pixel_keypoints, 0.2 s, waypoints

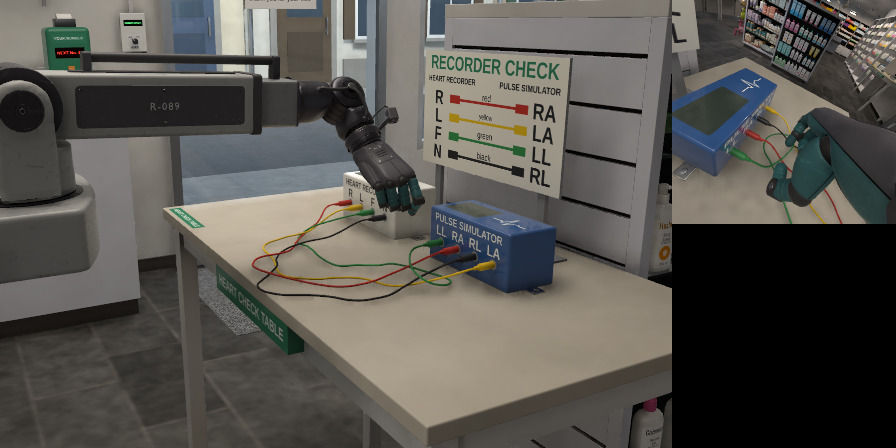R 121 -15 1275, 23 90 37, 47 23 -85, 9, tips 17 26 104, 18 69 105, 7 33 78, -8 30 71, -17 31 62. Base. Camera 1270, 0 -96 -27

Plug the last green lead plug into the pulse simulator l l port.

R543376489550469494565477483t499490502i498511501m499503508r499501507l500502508 B500500500
